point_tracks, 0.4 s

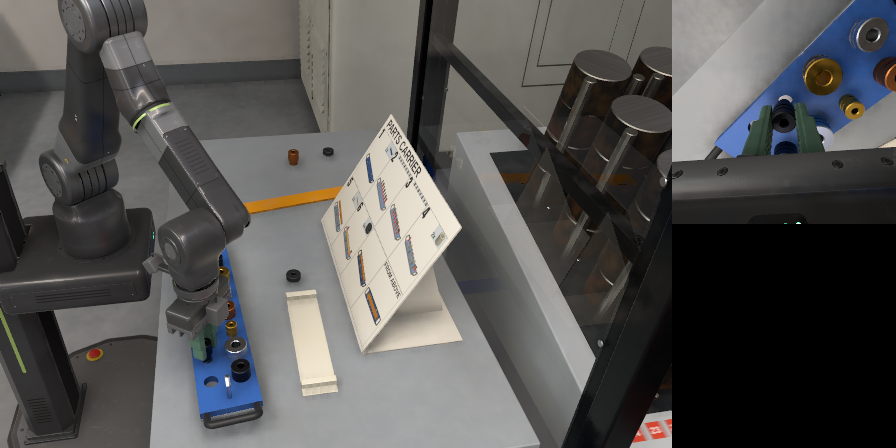R -220 206 1027, -2 81 58, 41 -52 75, 22. Base. Camera 824, 2 -82 -58
0: (196.6, 292.0, 0.957)
1: (197.1, 353.6, 1.011)
2: (211.2, 336.9, 1.042)
base: (0.000, 0.000, 0.000)

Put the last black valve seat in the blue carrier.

0: (197.2, 291.3, 0.958)
1: (201.5, 348.5, 1.020)
2: (208.2, 340.5, 1.035)
